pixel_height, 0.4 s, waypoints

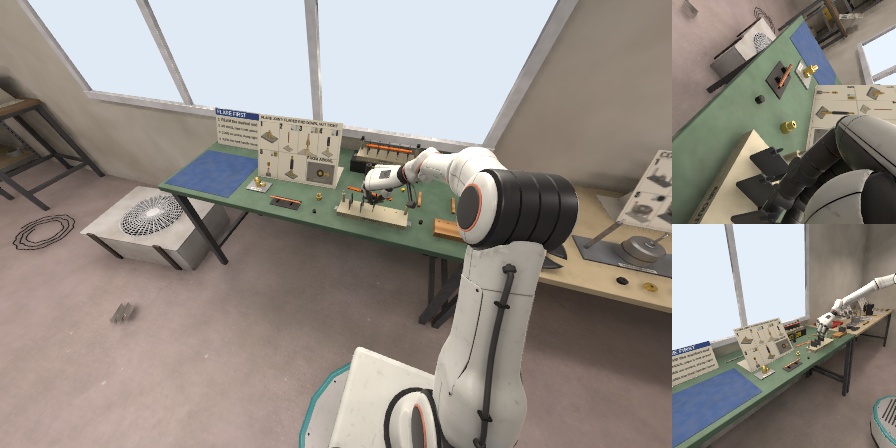R 160 619 688, 6 93 35, -94 -6 33, 0, tips 21 57 176, 34 75 178, 9 76 178, -14 61 79, -31 59 72. Base. Head 20 48. Camera 718, 0 75 67, 100 0 0

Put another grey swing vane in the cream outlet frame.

R373201087500500499500t502514495i498493498m500494497r500500499l501500500 B500500500 E499500
